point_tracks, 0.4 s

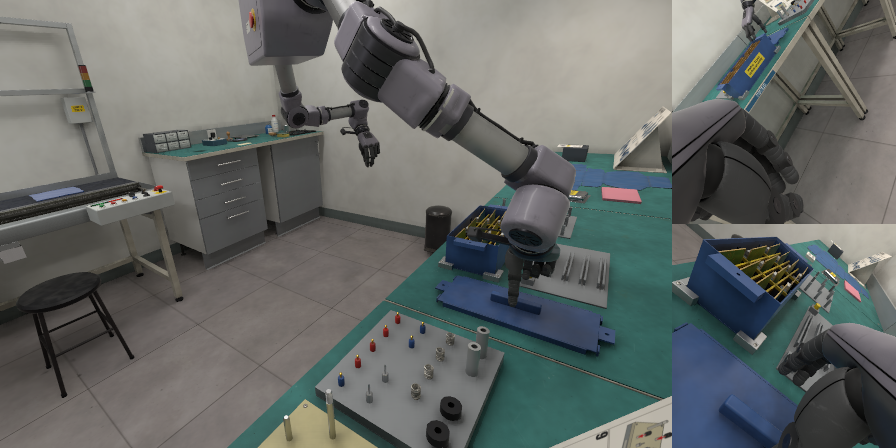R 353 121 653, 11 90 43, 55 -41 72, 78, tips 15 4 126, 25 98 126, 5 97 126, -11 40 65, -27 38 59. L 140 -266 1474, 14 95 29, -28 -25 93, 8, tips 15 -35 124, 21 -58 125, 5 -58 125, -11 -40 66, -27 -38 59. Base. Camera 427, -6 -93 -36
0: (524.1, 230.3, 0.602)
1: (511.6, 299.4, 0.617)
2: (519.7, 271.8, 0.689)
3: (0.015, 0.004, 0.126)
4: (0.025, 0.098, 0.126)
5: (0.005, 0.097, 0.126)
6: (-0.011, 0.040, 0.065)
7: (-0.027, 0.038, 0.059)
10: (363.7, 134.9, 1.439)
11: (365.7, 162.5, 1.487)
12: (368.0, 163.0, 1.461)
13: (0.015, -0.035, 0.124)
14: (0.021, -0.058, 0.125)
15: (0.005, -0.058, 0.125)
16: (-0.011, -0.040, 0.066)
17: (-0.027, -0.038, 0.059)
base: (0.000, 0.000, 0.000)

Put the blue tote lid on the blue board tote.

0: (523.4, 235.8, 0.605)
1: (511.7, 302.1, 0.626)
2: (518.6, 278.4, 0.687)
3: (0.015, 0.010, 0.125)
4: (0.024, 0.085, 0.126)
5: (0.005, 0.085, 0.125)
6: (-0.011, 0.040, 0.066)
7: (-0.027, 0.038, 0.060)
10: (363.8, 134.9, 1.439)
11: (365.7, 162.5, 1.487)
12: (368.0, 163.0, 1.461)
13: (0.015, -0.036, 0.124)
14: (0.021, -0.059, 0.125)
17: (-0.028, -0.038, 0.059)
